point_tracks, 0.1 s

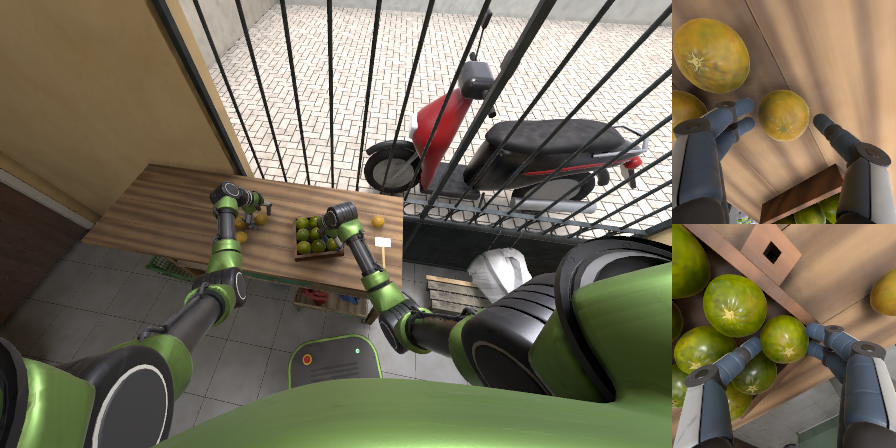R -14 76 894, 11 60 79, 79 43 -43, 47, tips 0 -32 145, 12 32 146, -12 32 146. L -327 -22 975, 0 53 85, 67 -62 39, 65, tips 0 42 145, 12 -40 146, -12 -40 146. Base. Camera 845, 0 -53 -85
0: (327.6, 224.2, 0.799)
1: (325.1, 238.2, 0.909)
2: (338.3, 246.1, 0.880)
3: (0.000, -0.032, 0.145)
4: (0.012, 0.032, 0.146)
5: (-0.012, 0.032, 0.146)
10: (251.2, 200.9, 0.874)
11: (267.6, 212.0, 0.992)
12: (251.9, 224.0, 0.958)
13: (0.000, 0.042, 0.145)
14: (0.012, -0.040, 0.146)
15: (-0.012, -0.040, 0.146)
base: (0.000, 0.000, 0.000)

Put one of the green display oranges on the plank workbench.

0: (327.6, 222.2, 0.788)
1: (326.6, 237.5, 0.894)
2: (336.9, 243.7, 0.872)
3: (0.000, -0.024, 0.144)
4: (0.012, 0.025, 0.145)
5: (-0.012, 0.025, 0.145)
10: (250.3, 198.8, 0.860)
11: (267.1, 210.2, 0.979)
12: (251.0, 222.4, 0.945)
14: (0.012, -0.041, 0.147)
15: (-0.012, -0.041, 0.146)
